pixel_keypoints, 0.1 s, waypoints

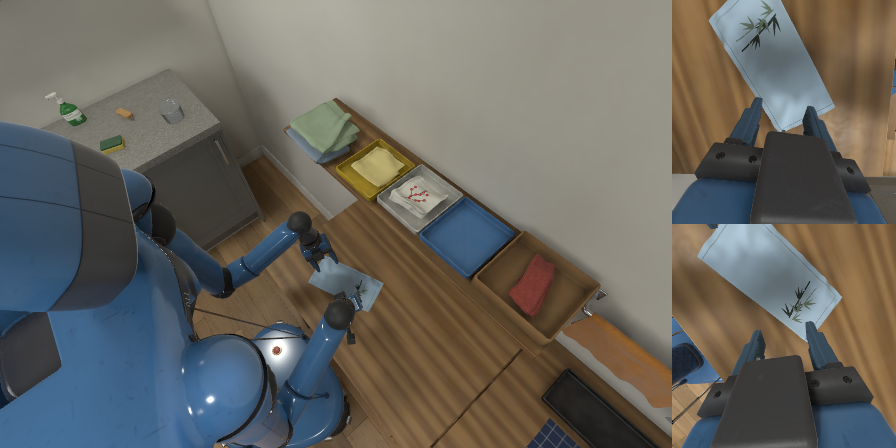R 41 258 1091, 15 8 99, 90 -43 -10, 60. L -34 141 1176, 35 64 68, -90 42 6, 60. Base. Camera 1138, -9 -54 -84

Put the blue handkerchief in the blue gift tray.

R501615518495611518520605512 L492521508489557510513550504 B500500500
